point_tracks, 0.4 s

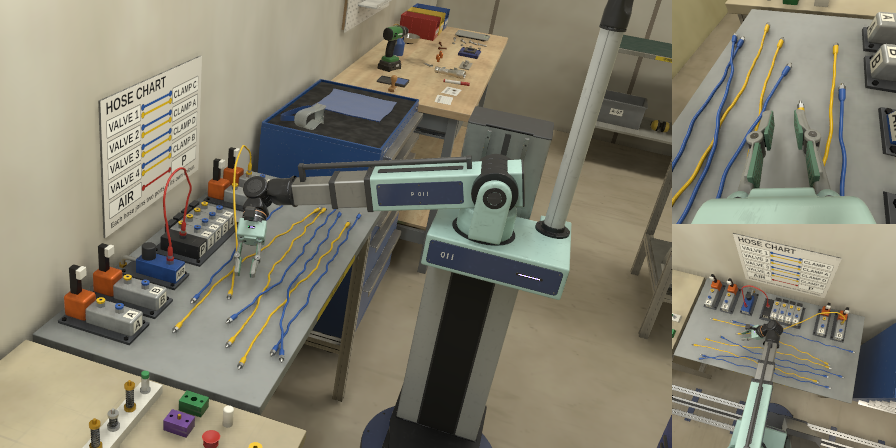R -231 117 1794, -10 88 -46, -99 -12 -2, 26. Base. Camera 1020, 12 -88 -46
0: (251.7, 227.1, 1.849)
1: (253.4, 269.9, 1.794)
2: (235.4, 267.7, 1.794)
base: (0.000, 0.000, 0.000)

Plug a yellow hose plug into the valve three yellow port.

0: (238.2, 243.3, 1.836)
1: (239.4, 286.9, 1.781)
2: (221.2, 284.6, 1.780)
